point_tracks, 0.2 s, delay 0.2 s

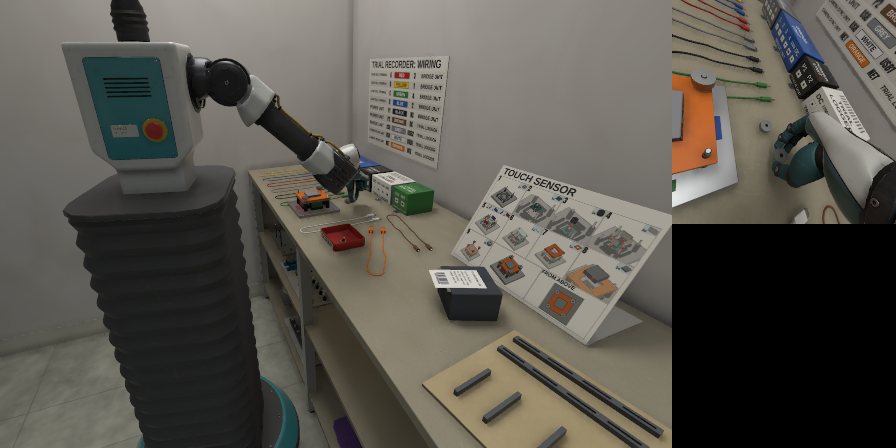R 67 -105 1420, 1 91 41, 33 -39 86, 17, tips 14 29 124, 25 61 126, 6 63 126, -10 41 58, -21 40 53. Base. Camera 534, -1 -91 -41
0: (352.0, 167.7, 1.371)
1: (350.4, 198.4, 1.404)
2: (353.2, 195.3, 1.436)
3: (0.014, 0.029, 0.124)
4: (0.025, 0.061, 0.126)
5: (0.006, 0.063, 0.126)
6: (-0.010, 0.041, 0.058)
7: (-0.021, 0.040, 0.053)
base: (0.000, 0.000, 0.000)

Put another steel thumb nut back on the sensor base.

0: (332.7, 153.1, 1.360)
1: (333.1, 184.0, 1.398)
2: (332.9, 182.2, 1.419)
3: (0.016, 0.043, 0.120)
4: (0.023, 0.054, 0.124)
5: (0.006, 0.056, 0.123)
6: (-0.011, 0.042, 0.056)
7: (-0.021, 0.041, 0.052)
